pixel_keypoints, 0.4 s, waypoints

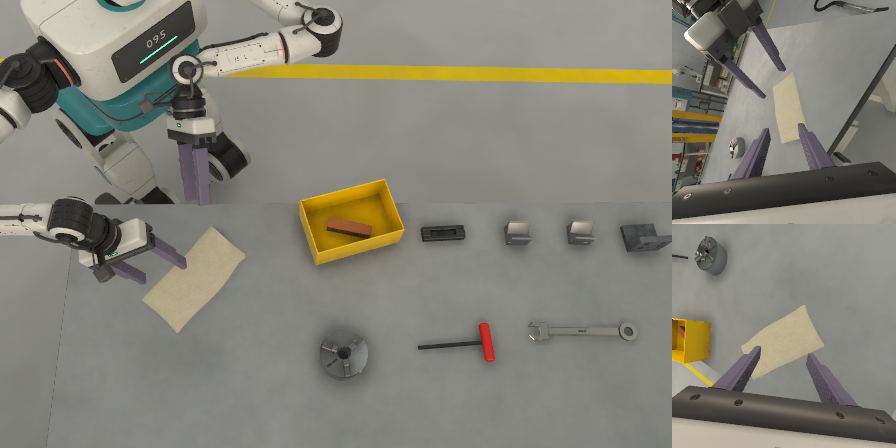R -355 93 1251, 34 39 86, -92 34 20, 84. L -290 -57 1291, 3 96 28, -62 -21 76, 51. Camera 1306, 8 -38 -92

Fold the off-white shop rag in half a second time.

R310534507362544521311587500 L356371500353451503370461500
